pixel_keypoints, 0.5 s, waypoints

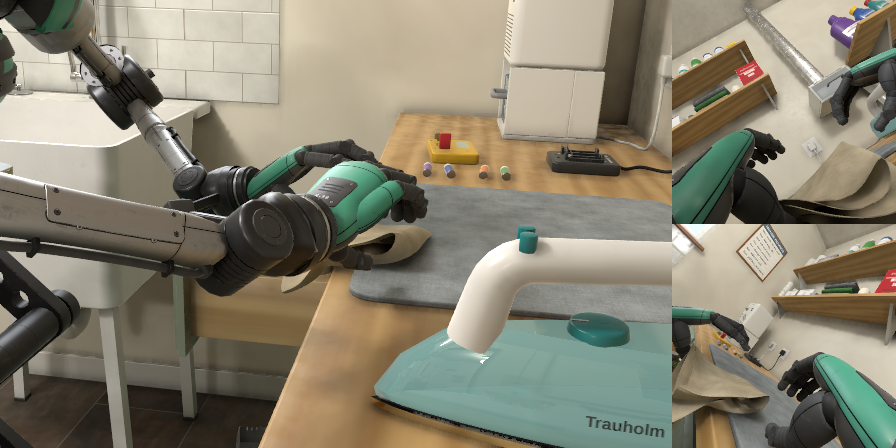R 39 10 742, 41 44 80, 40 -87 28, 41, tips 15 19 124, 21 75 125, 4 75 125, -12 75 122, -28 77 109. L 16 -20 900, 83 51 -21, -39 82 42, 88, tips 15 5 124, 21 -99 126, 4 -98 125, -12 -99 122, -27 -95 107. Camera 471, 3 -95 -31

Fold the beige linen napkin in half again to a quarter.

R498407552535530547555459544t500500500i500500500m500500500l500500500 L432401500496525499529419501t500500500i500500500m500500500r500500500l499497498
